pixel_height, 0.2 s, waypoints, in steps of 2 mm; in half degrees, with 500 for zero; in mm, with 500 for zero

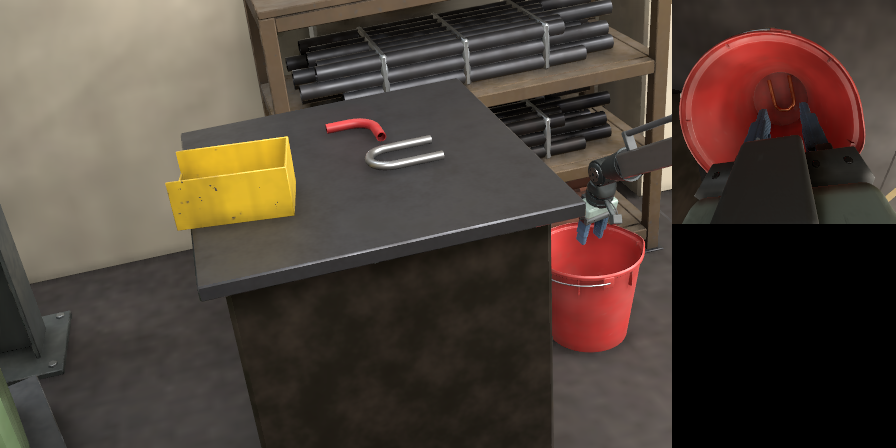R 514 1211 1965, -11 97 23, 91 0 42, 44. Camera 1490, -7 48 87, 99 13 0

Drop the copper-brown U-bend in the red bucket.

R590216168520500509537
